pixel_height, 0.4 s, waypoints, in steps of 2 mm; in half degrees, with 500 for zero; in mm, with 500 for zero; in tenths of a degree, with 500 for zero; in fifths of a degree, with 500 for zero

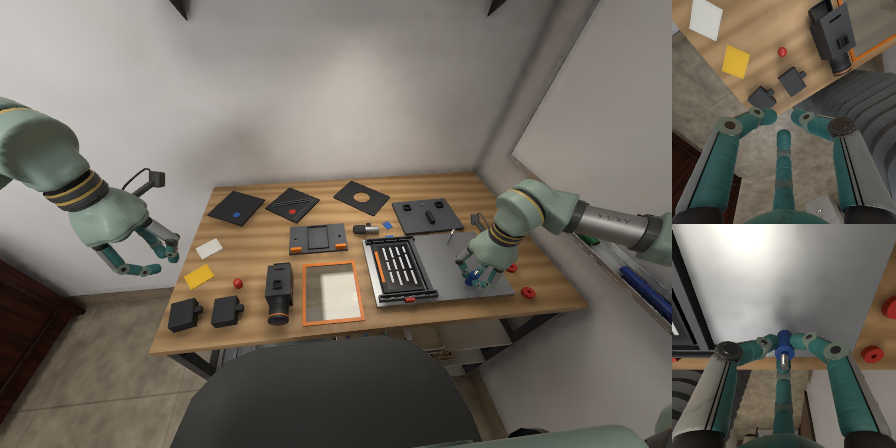R 348 534 335, 0 100 0, 91 0 -41, 16, tips 0 -15 146, 14 8 147, -14 8 147. L -320 367 267, 18 98 2, 98 -18 10, 20, tips 0 18 147, 16 -9 147, -15 -9 147. Base. Head -6 46. Camera 1365, 0 72 70, 100 0 0

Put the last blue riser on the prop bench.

R475272421500500500485t500509496i486492493m514494493 L161257499500500500499t500500500i500500500m500501500 B500500500 E500499
